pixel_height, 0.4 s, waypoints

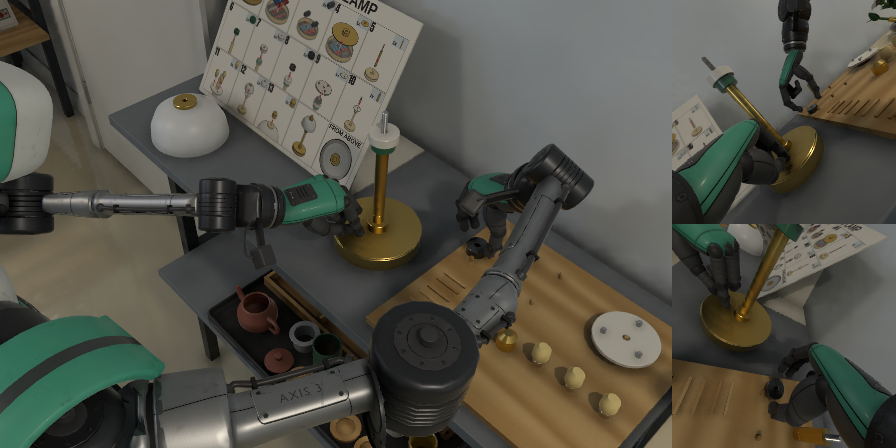R 219 735 714, 0 100 0, -35 0 94, 44, tips 15 17 125, 24 76 125, 6 76 125, -10 40 66, -22 39 60. L 29 749 730, 47 86 20, -79 51 -33, 0, tips 9 -54 119, 16 -58 127, 6 -44 70, -10 -42 61, -21 -40 56. Base. Camera 770, 1 71 71, 100 -1 0

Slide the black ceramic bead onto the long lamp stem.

R480236031500500500494t500506499i500496500m500495500r500500500l500500500 L350242000498499504501t506506504i502516495m500501500r500500499l500500500 B500500500
